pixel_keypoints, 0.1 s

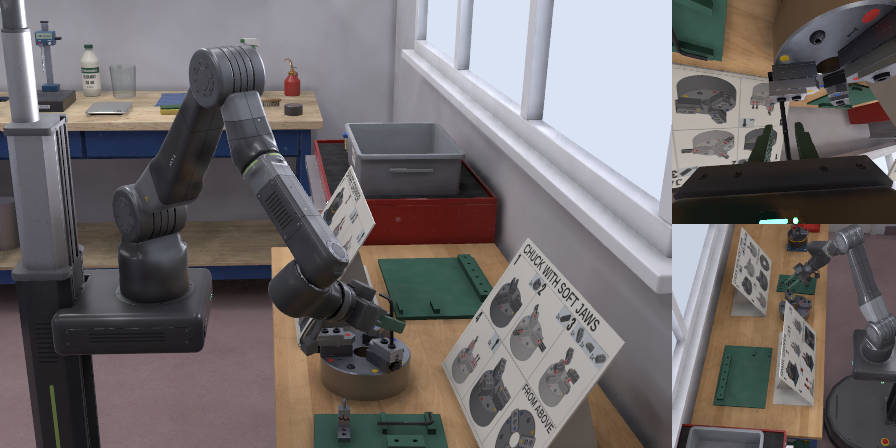R 97 174 1472, 71 32 63, -56 -28 78, 30. Base. Camera 805, 1 -94 -33

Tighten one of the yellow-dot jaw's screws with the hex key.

R503619498566660487536631508 B500500500
